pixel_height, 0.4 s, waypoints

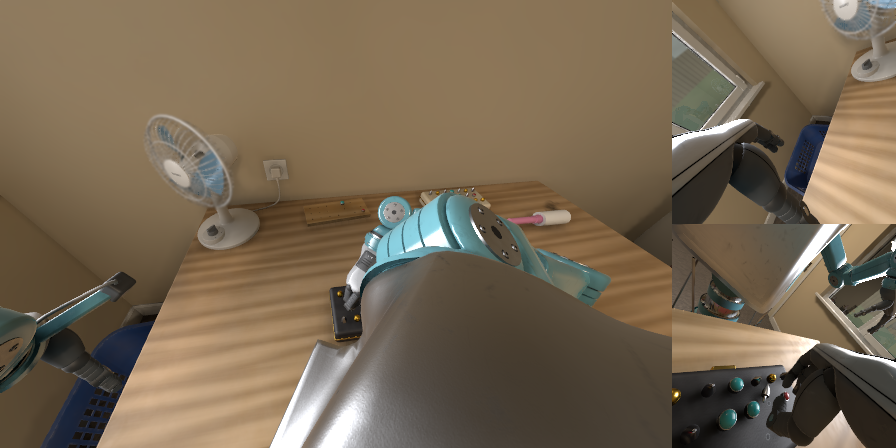R 56 488 275, -5 100 -4, -69 -6 -72, 7, tips 18 31 107, 18 63 108, 6 43 74. L -335 336 100, 0 100 0, 93 0 -38, 96, tips 15 12 123, 21 -106 124, 4 -106 125. Base. Head -68 42. Camera 562, 0 67 75, 100 0 0

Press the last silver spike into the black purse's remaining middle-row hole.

R359301074500485501501t500500500i500500500m500500500 L081363226500500500500 B500500500 E501500
